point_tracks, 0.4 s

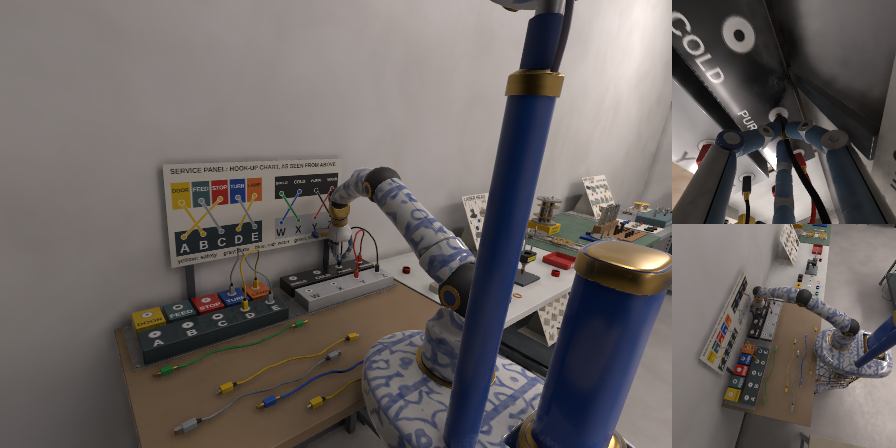R 13 121 1350, 1 84 55, 26 -53 81, 9, tips 0 -12 147, 10 5 146, -13 8 147. Base. Camera 611, 6 -95 -30
0: (338.4, 228.8, 1.284)
1: (337.5, 257.5, 1.338)
2: (339.5, 252.8, 1.362)
3: (0.000, -0.012, 0.147)
4: (0.010, 0.005, 0.146)
5: (-0.013, 0.008, 0.147)
base: (0.000, 0.000, 0.000)

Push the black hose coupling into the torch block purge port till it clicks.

0: (338.3, 228.6, 1.286)
1: (337.9, 256.5, 1.343)
2: (339.2, 253.4, 1.359)
3: (0.000, -0.004, 0.143)
4: (0.001, 0.000, 0.142)
5: (-0.004, 0.003, 0.143)
